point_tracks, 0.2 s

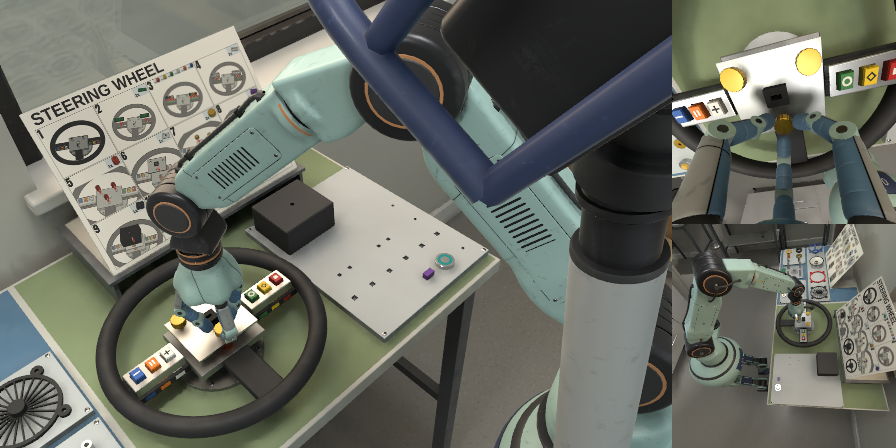R -175 152 928, 5 73 68, 100 -5 -2, 23, tips 0 -20 146, 17 10 146, -16 9 145. Base. Camera 823, -5 -73 -68
0: (204.7, 269.5, 0.846)
1: (205.9, 323.9, 0.928)
2: (234.1, 322.6, 0.927)
3: (0.000, -0.020, 0.146)
4: (0.017, 0.010, 0.146)
5: (-0.016, 0.009, 0.145)
base: (0.000, 0.000, 0.000)

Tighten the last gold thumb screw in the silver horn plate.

0: (204.3, 268.0, 0.844)
1: (204.3, 323.4, 0.925)
2: (234.9, 320.7, 0.926)
3: (0.000, -0.021, 0.147)
4: (0.019, 0.011, 0.147)
5: (-0.018, 0.010, 0.146)
